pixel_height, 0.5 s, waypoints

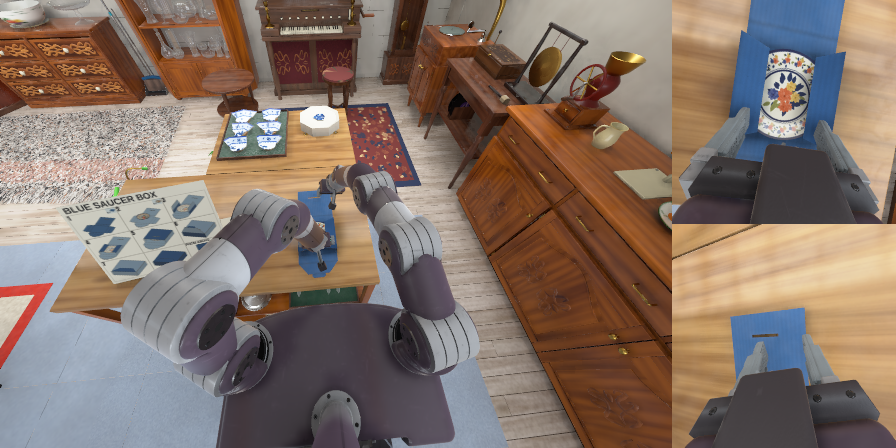R -46 748 658, -31 86 40, 95 25 21, 51. L -71 755 418, -4 90 44, 100 0 9, 94. Base. Camera 799, 0 83 55, 100 0 0

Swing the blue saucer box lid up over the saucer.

R323193052501494501490 L316242039500501500501 B500500500
